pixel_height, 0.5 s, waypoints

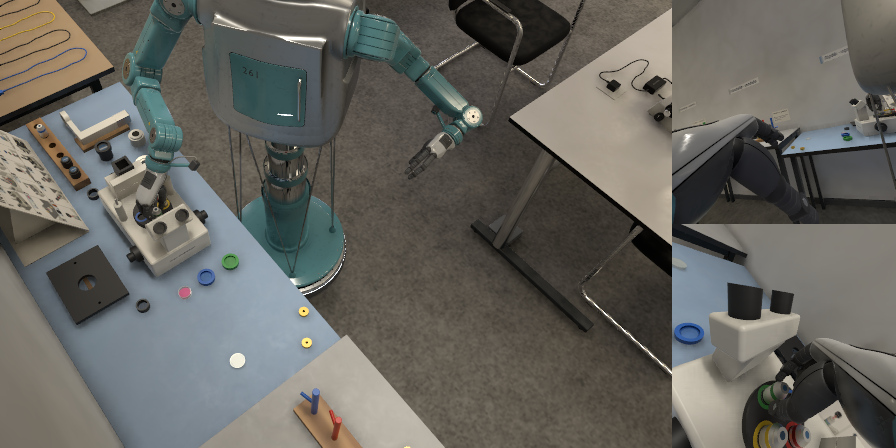R -409 1342 894, 0 100 0, -55 0 -84, 15, tips 10 26 125, 21 66 125, 6 44 71. L 295 1320 1065, -68 67 -28, 21 55 80, 96, tips 15 12 123, 21 -106 124, 4 -106 125. Base. Camera 1471, 5 84 54, 100 -6 0

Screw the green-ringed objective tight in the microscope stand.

R156211129500500500485t498516498i504484497m500500499 B500500500
